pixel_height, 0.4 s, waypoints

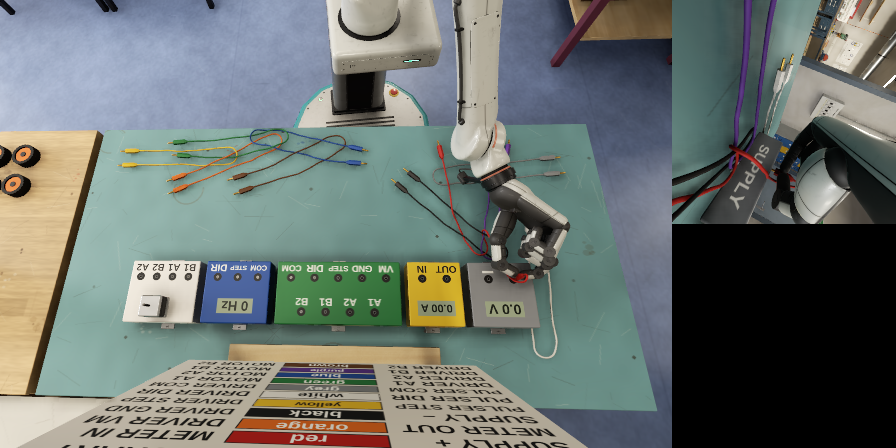R 333 701 112, -19 28 -94, 98 3 -19, 0, tips 24 53 155, 26 76 157, 10 64 89, -14 61 79, -32 60 72. Base. Camera 774, -4 95 32, 100 5 0

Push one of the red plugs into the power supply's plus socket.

R517280068500500500500t503520490i504481488m500500499r500500500l501500500 B500500500
